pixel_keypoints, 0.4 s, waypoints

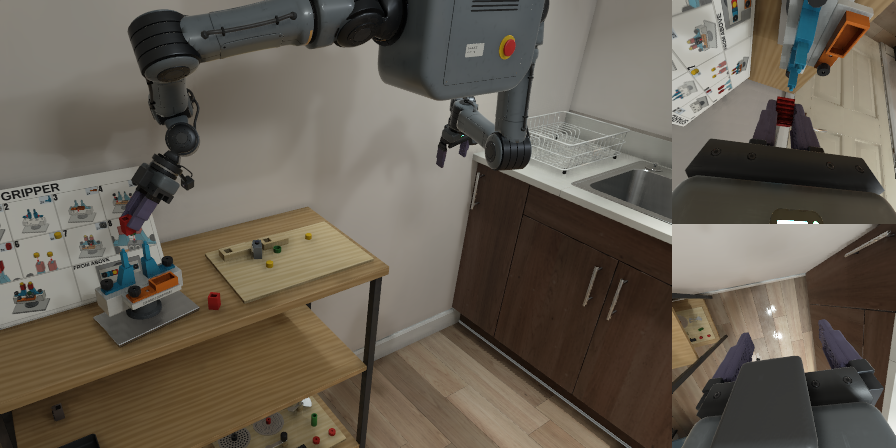R 397 -228 1776, -1 69 72, 83 -40 39, 94. L -443 -7 1120, -52 85 -6, 71 39 -58, 23. Base. Camera 775, 4 -88 -47

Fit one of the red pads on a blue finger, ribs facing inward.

R620357500 L322441500292513499288508488 B500500500
